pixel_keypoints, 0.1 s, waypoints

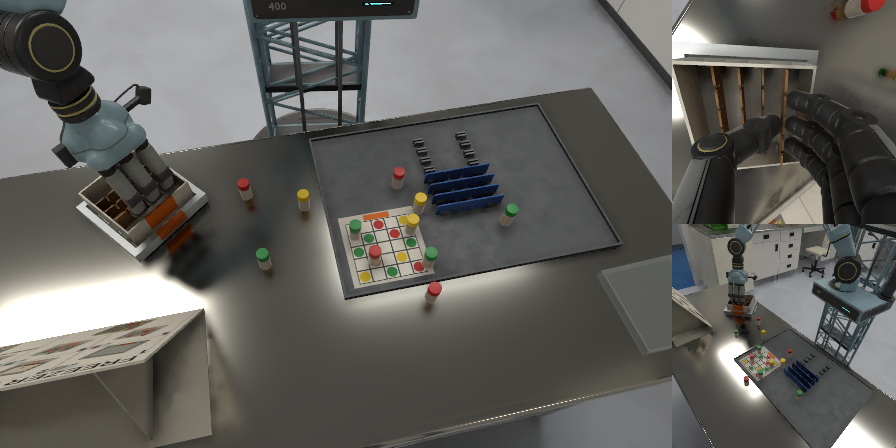R -327 -54 764, 15 60 79, 78 42 -46, 2, tips 0 -14 175, 30 11 178, 0 11 178, -30 11 178. Camera 1583, 0 -51 -86

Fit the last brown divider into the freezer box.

R268375500303447502313457498t500496500i500503500m500503500r500503500
